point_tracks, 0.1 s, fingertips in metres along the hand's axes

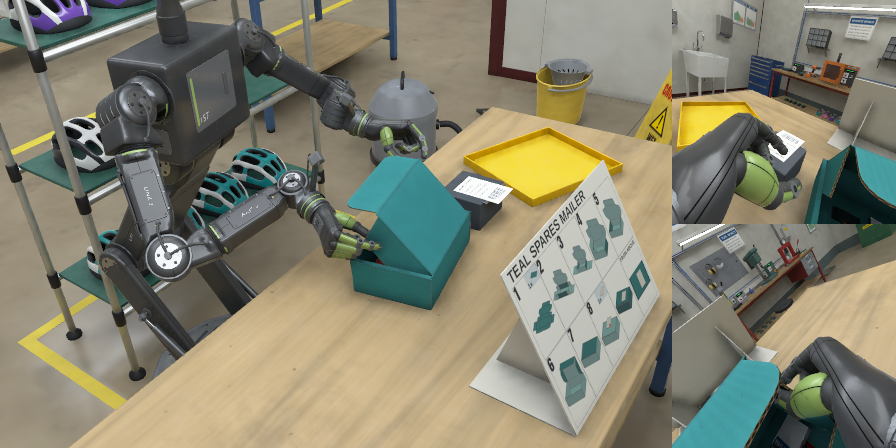R 78 39 1360, 94 34 -2, -21 55 -81, 0, tips 16 40 124, 17 53 125, 7 45 62, -10 42 56, -22 41 51. L 178 -150 1584, 44 85 -30, -89 44 -7, 20, tips 15 -22 124, 15 -71 125, 6 -43 75, -10 -41 66, -21 -39 59. Base. Camera 1768, -7 -83 -55
0: (317.4, 222.3, 1.363)
1: (375.4, 239.9, 1.368)
2: (373.7, 245.7, 1.352)
3 thumb: (0.016, 0.040, 0.124)
4 index: (0.017, 0.053, 0.125)
5 middle: (0.007, 0.045, 0.062)
6 ring: (-0.010, 0.042, 0.056)
7 little: (-0.022, 0.041, 0.051)
10: (388.3, 116.0, 1.620)
11: (404.8, 161.5, 1.582)
12: (420.4, 153.9, 1.585)
13 thumb: (0.015, -0.022, 0.124)
14 index: (0.015, -0.071, 0.125)
15 middle: (0.006, -0.043, 0.075)
16 ring: (-0.010, -0.041, 0.066)
17 little: (-0.021, -0.039, 0.059)
base: (0.000, 0.000, 0.000)

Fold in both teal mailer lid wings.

0: (317.9, 222.5, 1.363)
1: (375.8, 240.3, 1.370)
2: (374.1, 246.1, 1.354)
3 thumb: (0.016, 0.054, 0.119)
4 index: (0.019, 0.037, 0.118)
6 ring: (-0.011, 0.043, 0.056)
7 little: (-0.021, 0.041, 0.052)
10: (392.7, 106.5, 1.606)
11: (407.0, 154.8, 1.580)
12: (423.0, 147.1, 1.578)
